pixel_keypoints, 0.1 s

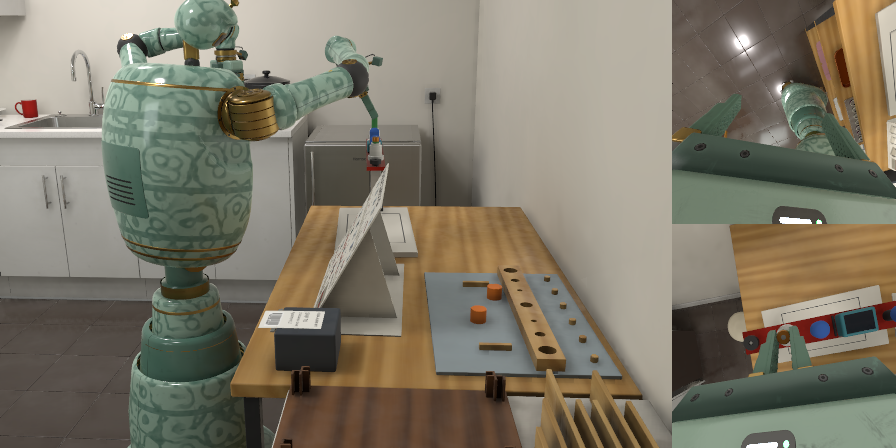R 112 -325 2067, 48 85 22, -3 27 -96, 16. L -336 -389 2175, 2 96 28, 71 18 -68, 110. Base. Camera 609, -2 -96 -28

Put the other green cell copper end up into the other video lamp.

R518284500536337497537338504 L390255500
